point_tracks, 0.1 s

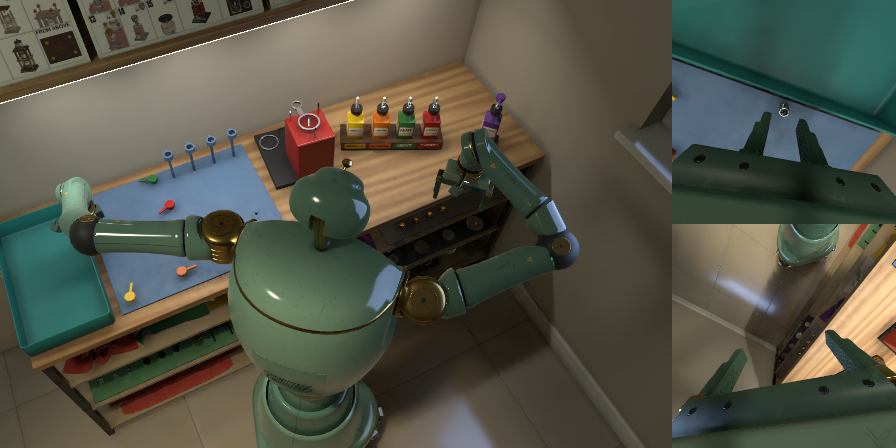R 318 -63 1576, -4 55 83, -95 -29 15, 110. L -722 32 1832, -3 55 83, -56 -70 44, 36. Base. Camera 2451, 4 -55 -83
0: (468.1, 169.8, 1.476)
1: (482.5, 205.8, 1.566)
2: (433.5, 191.7, 1.585)
10: (83.0, 211.0, 1.732)
11: (91.8, 227.2, 1.844)
12: (99.0, 240.3, 1.819)
base: (0.000, 0.000, 0.000)

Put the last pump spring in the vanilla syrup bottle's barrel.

10: (83.8, 212.9, 1.739)
11: (92.5, 228.9, 1.851)
12: (99.7, 242.0, 1.827)
